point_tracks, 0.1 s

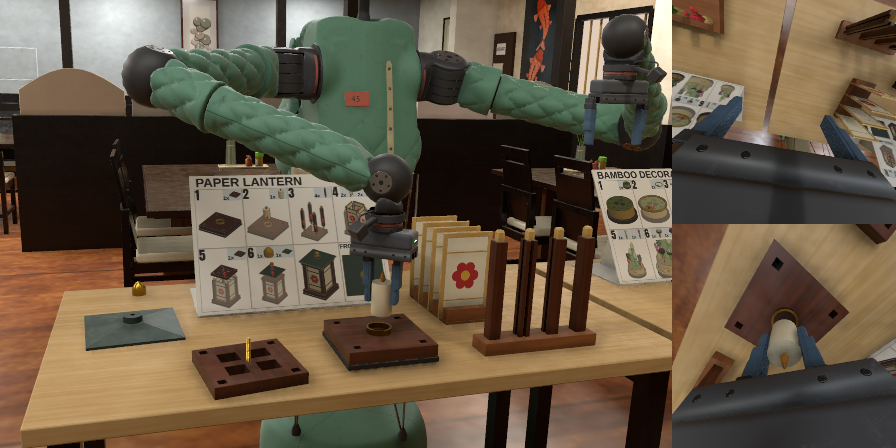R 81 127 1182, -3 98 21, -92 -11 37, 37. L 583 -179 1402, -3 98 21, -95 4 -30, 110. Base. Camera 473, 3 -98 -21
0: (383.6, 228.7, 1.156)
1: (396.1, 297.0, 1.171)
2: (365.7, 292.3, 1.192)
10: (618.7, 79.6, 1.376)
11: (585.9, 137.9, 1.382)
12: (637.3, 137.9, 1.421)
base: (0.000, 0.000, 0.000)

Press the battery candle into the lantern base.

0: (382.2, 229.5, 1.156)
1: (392.1, 297.3, 1.173)
2: (366.9, 293.5, 1.190)
10: (618.5, 79.6, 1.376)
11: (585.9, 137.9, 1.382)
12: (637.2, 137.9, 1.421)
